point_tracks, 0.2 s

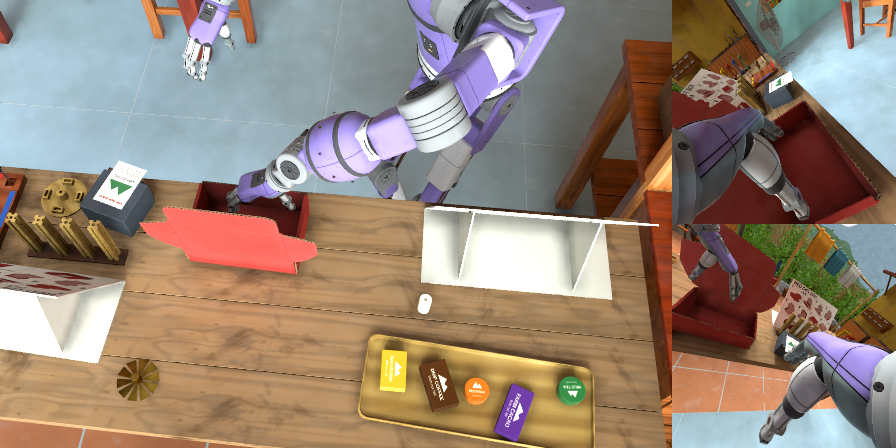R -275 -373 1509, -4 55 83, -54 69 -48, 96, tips 15 -12 123, 21 104 125, 4 106 125, -12 106 121. L -154 -43 1406, 7 49 87, 99 6 -12, 96, tips 15 12 123, 21 -104 125, 4 -106 126, -12 -106 121. Base. Camera 2142, -2 -48 -88
0: (208.1, 17.5, 1.409)
1: (230.2, 45.6, 1.537)
2: (198.6, 74.8, 1.481)
3: (0.015, -0.012, 0.123)
4: (0.021, 0.104, 0.125)
5: (0.004, 0.106, 0.125)
6: (-0.012, 0.106, 0.121)
10: (252.6, 171.6, 1.302)
11: (289.4, 204.5, 1.400)
12: (236.2, 201.3, 1.413)
13: (0.015, 0.012, 0.123)
14: (0.021, -0.104, 0.125)
15: (0.004, -0.106, 0.126)
16: (-0.012, -0.106, 0.121)
base: (0.000, 0.000, 0.000)

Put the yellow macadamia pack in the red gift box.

4: (0.021, 0.106, 0.125)
5: (0.004, 0.107, 0.125)
6: (-0.012, 0.107, 0.121)
10: (254.3, 171.8, 1.302)
11: (291.0, 204.2, 1.401)
12: (237.5, 202.3, 1.412)
13: (0.015, 0.011, 0.124)
15: (0.004, -0.106, 0.125)
16: (-0.012, -0.105, 0.121)
